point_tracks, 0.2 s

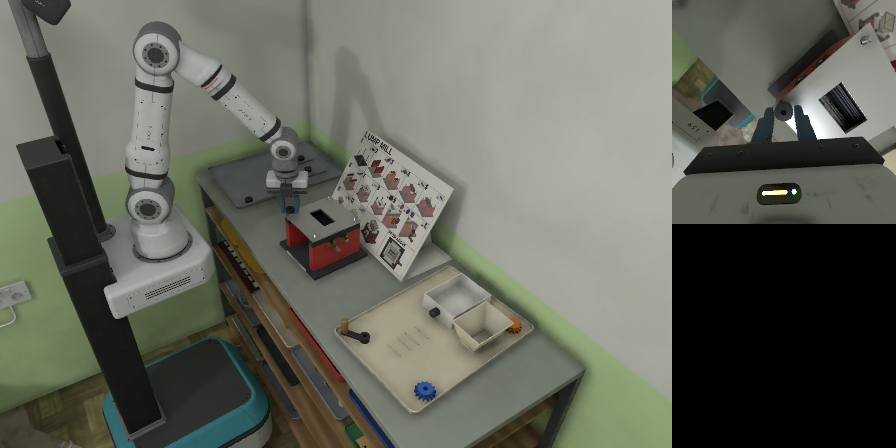R -133 -46 1513, 1 73 69, 100 2 -3, 29. Base. Camera 1018, 0 -80 -60
0: (286.1, 174.4, 1.430)
1: (280.6, 207.1, 1.513)
2: (297.4, 207.4, 1.512)
base: (0.000, 0.000, 0.000)

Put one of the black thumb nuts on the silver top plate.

0: (286.1, 174.7, 1.431)
1: (279.0, 207.4, 1.514)
2: (299.1, 207.7, 1.513)
